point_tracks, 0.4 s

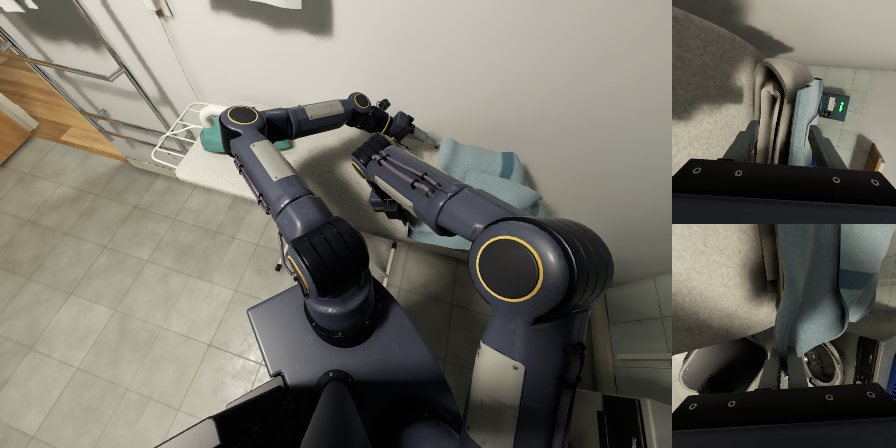R 179 -8 662, 48 51 71, 82 2 -57, 8. L 250 -223 799, 88 38 27, 39 -29 -87, 62. Camera 1584, 0 -44 -90
0: (392.3, 190.0, 0.577)
1: (403.3, 219.7, 0.670)
2: (414.5, 219.8, 0.654)
10: (386.2, 127.3, 0.767)
11: (430.2, 138.9, 0.763)
12: (411.5, 154.0, 0.835)

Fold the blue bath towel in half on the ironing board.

0: (389.6, 189.5, 0.572)
1: (400.8, 219.5, 0.665)
2: (411.3, 219.6, 0.650)
10: (386.2, 127.3, 0.767)
11: (430.2, 139.0, 0.763)
12: (411.5, 154.1, 0.835)
